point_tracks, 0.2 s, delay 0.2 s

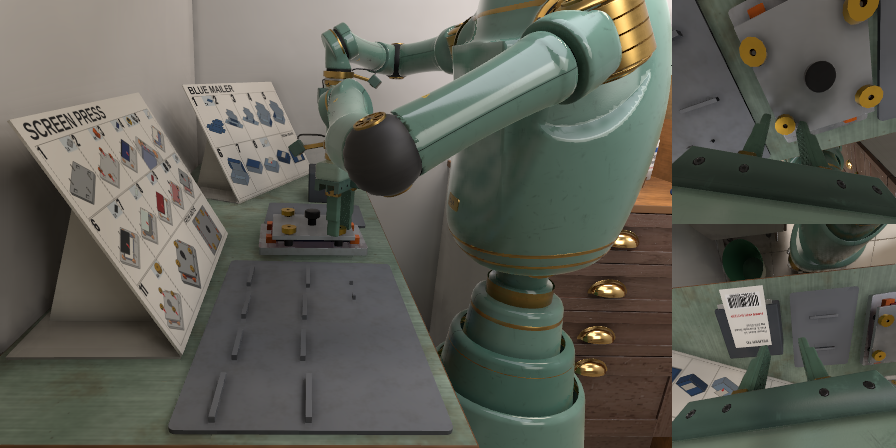R -1 -202 1173, -5 95 31, 19 31 -93, 40. L 6 3 893, -5 95 31, 47 -26 84, 37. Base. Camera 334, 5 -95 -31
0: (337.1, 84.5, 1.135)
1: (332.4, 135.4, 1.201)
2: (337.1, 139.3, 1.145)
10: (342.0, 158.7, 0.856)
11: (345.7, 220.8, 0.918)
12: (331.0, 229.0, 0.869)
base: (0.000, 0.000, 0.000)

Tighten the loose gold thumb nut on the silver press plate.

10: (342.2, 150.7, 0.853)
11: (345.9, 213.5, 0.915)
12: (331.1, 221.4, 0.866)
